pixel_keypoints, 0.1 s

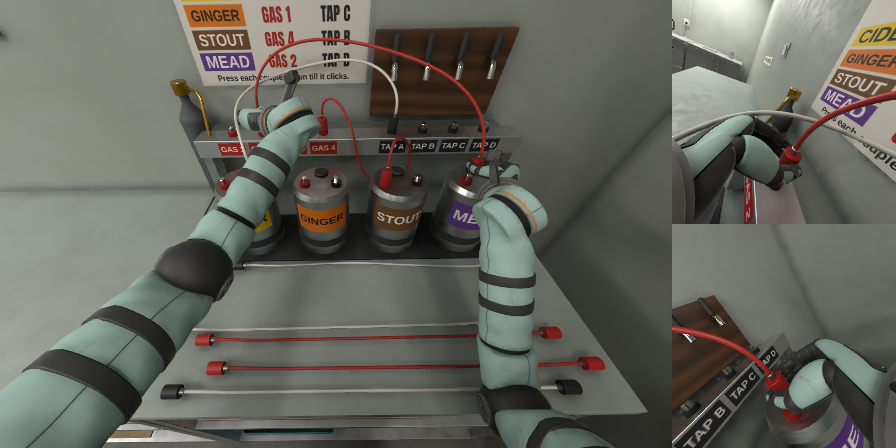R 298 -126 520, -26 -49 83, 97 -18 19, 17, tips 13 23 104, 18 51 106, 3 53 105. L -181 -255 585, -7 -43 90, 100 -8 4, 17, tips 13 -25 104, 18 -53 105, 3 -55 105. Base. Head 0 32. Camera 532, -1 -70 -71

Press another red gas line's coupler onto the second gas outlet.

R689441506633411507642409502t502517495i499487496m501495498 L409341503427338502417339503t501483495i499510497m500505498 B500500500
